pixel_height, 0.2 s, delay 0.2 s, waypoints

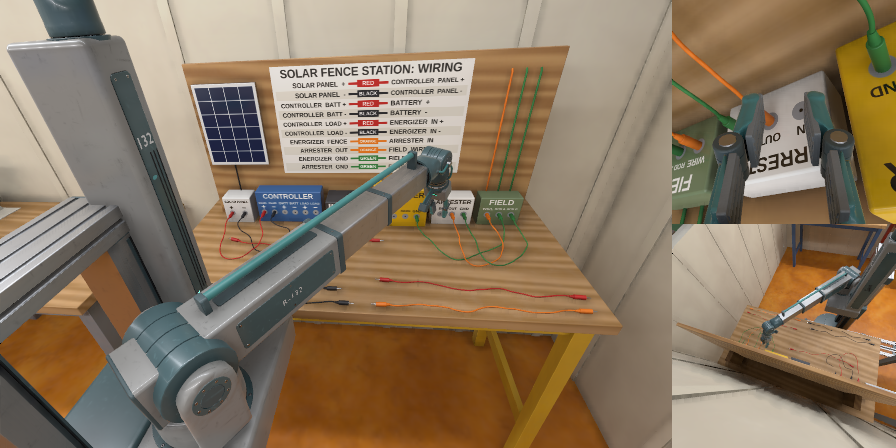R 314 576 939, 23 93 30, -80 0 60, 28. Base. Camera 673, -3 54 84, 100 5 0

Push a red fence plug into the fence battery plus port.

R424212097500525500500 B500499500
